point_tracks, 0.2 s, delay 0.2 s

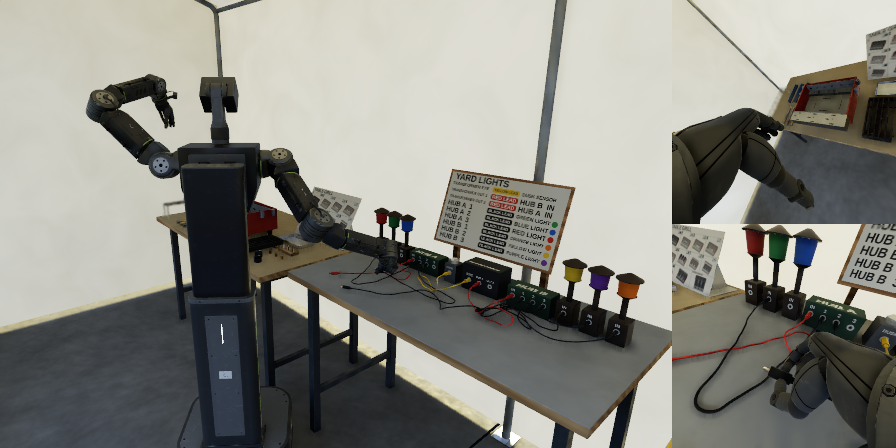R 175 195 1805, -39 72 57, 66 -22 72, 3, tips 14 27 90, 15 48 91, 5 38 54, -9 36 48, -18 35 44. L -744 -439 2008, 0 96 28, 6 28 -96, 81, tips 13 10 103, 18 -89 104, 3 -90 105, -11 -90 102, -24 -88 86. Base. Camera 1570, 0 -96 -28
0: (392.5, 251.2, 1.736)
1: (377.0, 272.6, 1.796)
2: (380.4, 270.8, 1.813)
3: (0.014, 0.027, 0.090)
4: (0.015, 0.048, 0.091)
5: (0.005, 0.038, 0.054)
6: (-0.009, 0.036, 0.048)
7: (-0.018, 0.035, 0.044)
10: (165.4, 96.7, 1.975)
11: (164.8, 125.5, 1.960)
12: (171.6, 123.9, 2.057)
13: (0.013, 0.010, 0.103)
14: (0.018, -0.089, 0.104)
15: (0.003, -0.090, 0.105)
16: (-0.011, -0.090, 0.102)
17: (-0.024, -0.088, 0.086)
base: (0.000, 0.000, 0.000)

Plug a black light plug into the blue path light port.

0: (388.7, 248.1, 1.744)
1: (376.1, 268.4, 1.818)
2: (380.0, 267.1, 1.829)
3: (0.015, 0.030, 0.089)
4: (0.016, 0.044, 0.090)
5: (0.005, 0.038, 0.055)
6: (-0.009, 0.035, 0.049)
7: (-0.018, 0.034, 0.044)
10: (165.3, 96.8, 1.975)
11: (164.7, 125.5, 1.960)
12: (171.5, 123.9, 2.057)
